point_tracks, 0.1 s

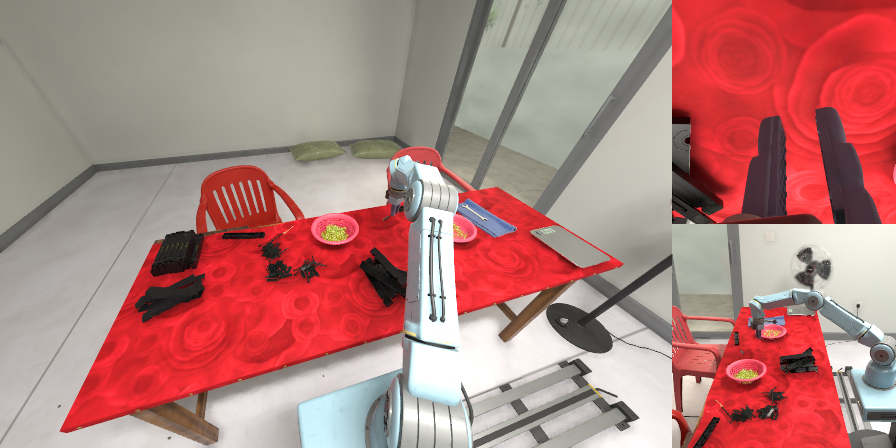R 239 -47 930, 0 78 63, 70 -45 56, 18. Base. Camera 678, 0 -77 -63
0: (397.7, 186.2, 0.854)
1: (390.0, 213.6, 0.920)
2: (395.1, 209.7, 0.941)
base: (0.000, 0.000, 0.000)

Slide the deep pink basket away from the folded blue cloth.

0: (397.9, 186.2, 0.855)
1: (390.2, 213.6, 0.920)
2: (395.3, 209.7, 0.941)
base: (-0.001, 0.048, 0.000)
